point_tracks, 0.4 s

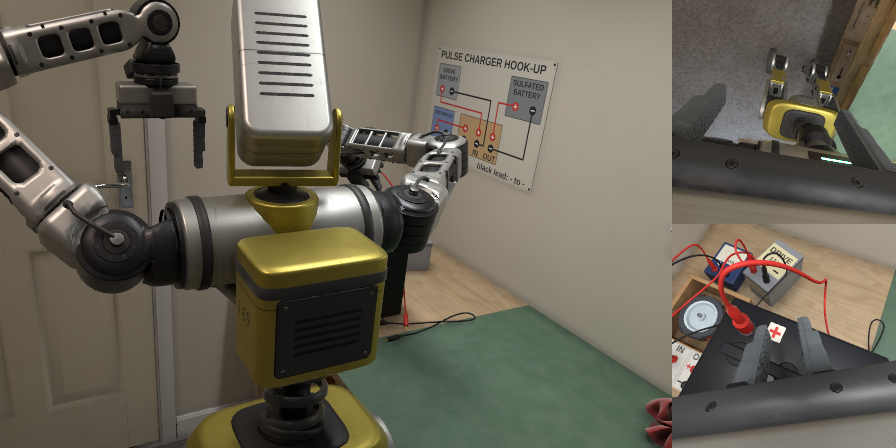R 97 -102 1489, 40 48 78, 86 11 -50, 28. L -278 -98 869, -7 93 35, 89 -10 45, 110. Base. Camera 754, 7 -93 -35
0: (354.7, 160.0, 1.395)
1: (363.2, 184.6, 1.501)
2: (379.2, 185.9, 1.476)
10: (155.5, 83.0, 0.827)
11: (199.9, 158.9, 0.898)
12: (114.6, 163.0, 0.840)
base: (0.000, 0.000, 0.000)

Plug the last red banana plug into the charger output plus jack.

0: (378.7, 171.9, 1.362)
1: (390.2, 200.4, 1.458)
2: (406.9, 198.3, 1.432)
10: (155.6, 83.1, 0.827)
11: (200.0, 159.1, 0.898)
12: (114.7, 163.1, 0.840)
